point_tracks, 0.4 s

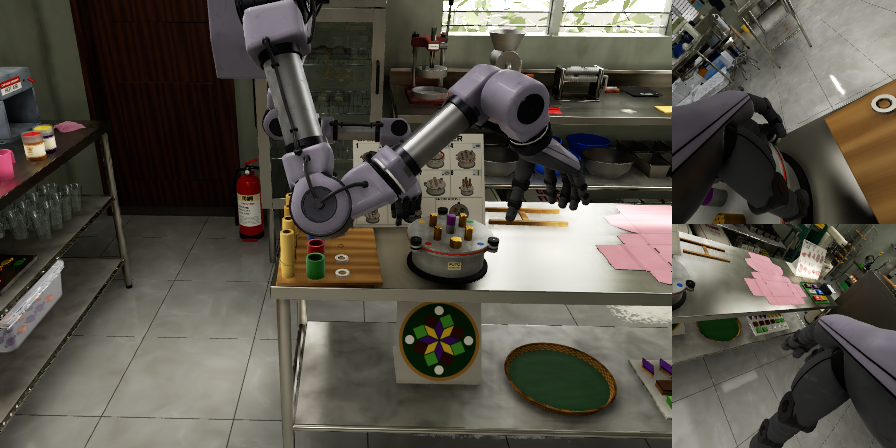R 335 -29 986, -1 90 43, 84 -23 50, 96, tips 15 -12 123, 26 105 124, 5 106 125, -16 106 122, -40 102 103. L 169 -9 1598, -1 90 43, -15 -42 89, 40, tips 15 -6 123, 24 -78 111, 5 -44 75, -11 -40 66, -27 -37 59. Base. Camera 806, 0 -90 -43
0: (545.7, 136.5, 0.935)
1: (510.6, 213.2, 0.957)
2: (556.8, 198.3, 1.015)
3: (0.015, -0.012, 0.123)
4: (0.026, 0.105, 0.124)
5: (0.005, 0.106, 0.125)
6: (-0.016, 0.106, 0.122)
7: (-0.040, 0.102, 0.103)
10: (399.4, 178.2, 1.547)
11: (394.4, 215.0, 1.625)
12: (399.7, 224.2, 1.571)
13: (0.015, -0.006, 0.123)
14: (0.024, -0.078, 0.111)
15: (0.005, -0.044, 0.075)
16: (-0.011, -0.040, 0.066)
17: (-0.027, -0.037, 0.059)
base: (0.000, 0.000, 0.000)

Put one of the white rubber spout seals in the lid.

0: (545.6, 136.5, 0.935)
1: (510.6, 213.2, 0.958)
2: (556.8, 198.3, 1.015)
10: (366.3, 194.0, 1.566)
11: (363.3, 230.3, 1.640)
12: (366.8, 238.5, 1.594)
13: (0.015, -0.011, 0.115)
14: (0.024, -0.077, 0.109)
17: (-0.027, -0.038, 0.059)
